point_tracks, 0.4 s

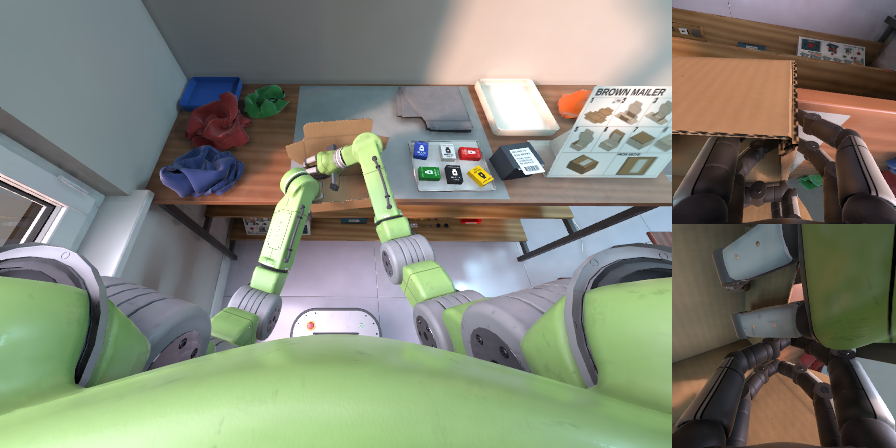R -96 -176 791, -72 10 69, -70 -2 -72, 0, tips 19 2 144, 18 11 145, -18 -2 143, -18 -10 148. L -95 -114 829, -2 -8 100, -99 10 -1, 11, tips 18 15 146, 18 -12 146, -18 -12 146, -18 15 146. Base. Head 0 64. Camera 725, 0 -44 -90
0: (331.7, 161.5, 0.709)
1: (309.2, 172.1, 0.799)
2: (304.7, 171.1, 0.784)
3: (0.019, 0.002, 0.144)
4: (0.018, 0.011, 0.145)
5: (-0.018, -0.002, 0.143)
6: (-0.018, -0.010, 0.148)
10: (304.6, 189.3, 0.710)
11: (304.1, 191.7, 0.829)
12: (312.7, 190.9, 0.830)
13: (0.018, 0.015, 0.146)
14: (0.018, -0.012, 0.146)
15: (-0.018, -0.012, 0.146)
16: (-0.018, 0.015, 0.146)
base: (0.000, 0.000, 0.000)
head: (0.001, 1.116)

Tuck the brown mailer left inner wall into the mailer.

0: (331.6, 163.1, 0.715)
1: (309.4, 173.5, 0.805)
2: (304.8, 172.5, 0.791)
3: (0.019, 0.018, 0.134)
4: (0.018, -0.016, 0.130)
5: (-0.018, -0.026, 0.127)
6: (-0.018, 0.025, 0.125)
10: (304.7, 189.2, 0.710)
11: (304.6, 191.6, 0.829)
12: (312.3, 190.9, 0.830)
13: (0.018, 0.013, 0.146)
14: (0.018, -0.010, 0.145)
15: (-0.018, -0.011, 0.145)
16: (-0.018, 0.013, 0.146)
